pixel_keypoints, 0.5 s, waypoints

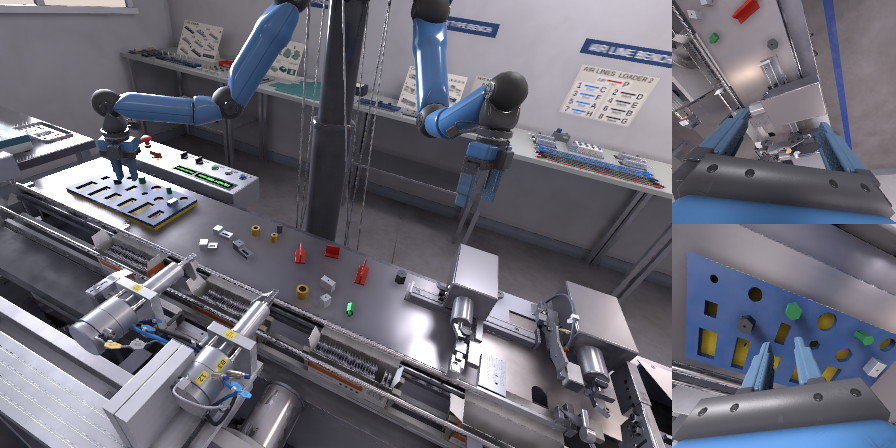R -658 -152 1027, -13 80 59, 98 3 18, 31. L 315 -58 733, -10 91 40, 81 -16 57, 94. Base. Camera 1523, 12 -81 -58

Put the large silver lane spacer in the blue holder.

R331400428328456427348454437 L653380500651456500623465500 B500500500
